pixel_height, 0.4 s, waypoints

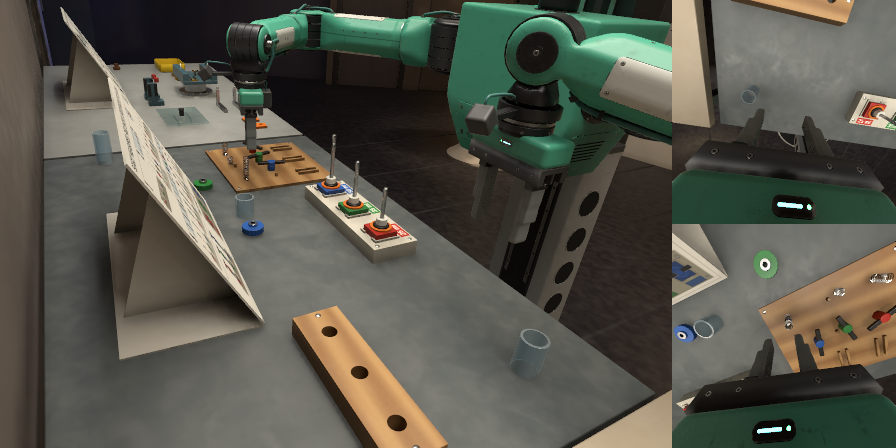R -166 354 1016, 1 100 0, -23 0 97, 32. L 228 269 532, 0 100 0, -47 0 88, 57. Base. Camera 453, 3 48 88, 100 -7 0

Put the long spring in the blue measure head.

R245140095500500501500 L498220184500500500500 B500500500
